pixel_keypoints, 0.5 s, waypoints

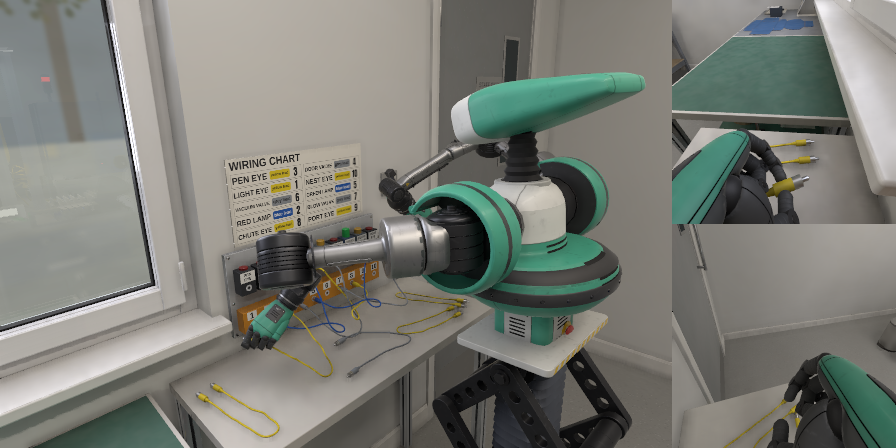R 255 18 1330, -2 68 74, 99 -7 9, 10, tips 17 29 106, 17 65 108, 6 43 74, -10 40 66, -21 39 59. L -213 305 1060, -42 77 48, 41 -32 86, 2, tips 17 -34 106, 19 -58 108, 6 -45 63, -10 -42 56, -22 -42 51. Base. Camera 666, -5 -96 -27

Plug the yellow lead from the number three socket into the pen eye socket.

R585467500573508499584507500t500500500i500500500m500500500r500500500l500500500 L432577502428618517424622527t501494498i501506496m500500500r500500500l501501500 B500500500
